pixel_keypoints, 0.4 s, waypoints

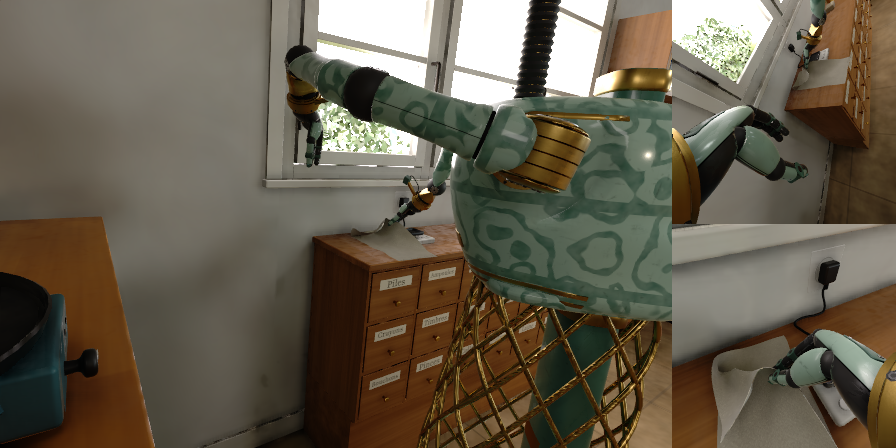R 185 -2 1274, -75 65 10, 19 6 98, 0, tips 14 31 106, 17 42 105, 7 41 107. L -50 -133 804, -7 97 22, -12 21 -97, 46, tips 13 -9 105, 17 -69 105, 3 -69 105. Camera 1088, 7 -97 -22

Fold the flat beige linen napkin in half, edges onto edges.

R582465521555496502555500509t501523491i500489495m498491495 L479316500473406504478403496t500500499i500500500m500499500
